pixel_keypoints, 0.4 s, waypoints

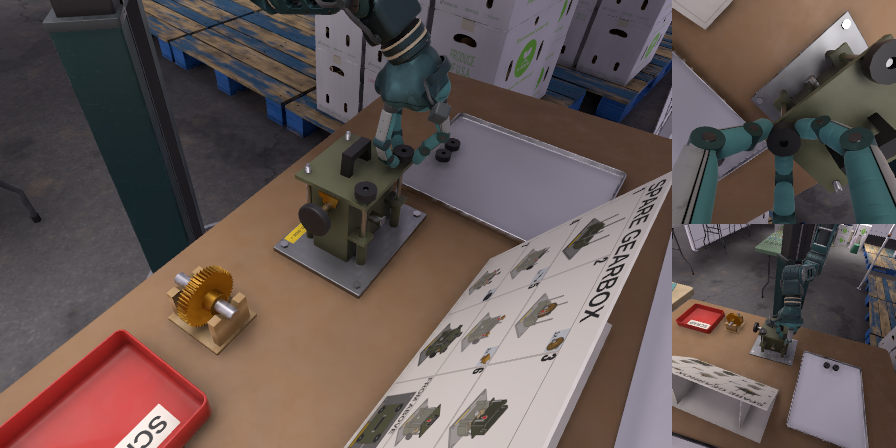R 100 -107 691, -1 71 70, -96 -21 20, 24, tips 0 -21 152, 18 10 152, -17 10 151. Base. Camera 571, 1 -71 -70

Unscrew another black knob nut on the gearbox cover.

R575280498574388511557395486t500531481i464478472m533480475 B500500500
